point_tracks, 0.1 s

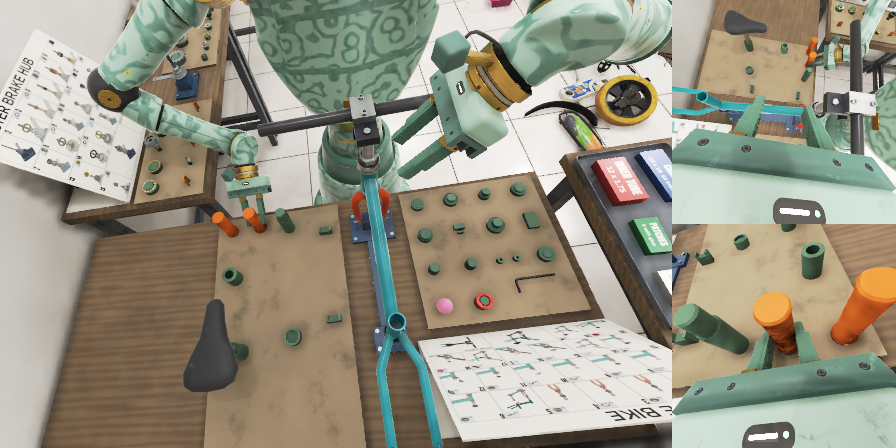R -225 -8 867, 16 98 16, -99 15 7, 29. L 96 -99 424, -56 41 72, -3 -88 48, 52. Base. Camera 787, -13 -43 -90
0: (246.4, 177.5, 0.848)
1: (263.5, 218.7, 0.865)
2: (246.7, 221.3, 0.868)
10: (483.7, 88.4, 0.338)
11: (401.2, 132.1, 0.442)
12: (408.4, 172.4, 0.407)
base: (0.000, 0.000, 0.000)

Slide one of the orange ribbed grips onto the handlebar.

0: (246.5, 178.0, 0.849)
1: (258.6, 219.9, 0.867)
2: (251.7, 221.0, 0.869)
10: (493.1, 98.8, 0.337)
11: (403.7, 138.7, 0.435)
12: (414.6, 181.1, 0.403)
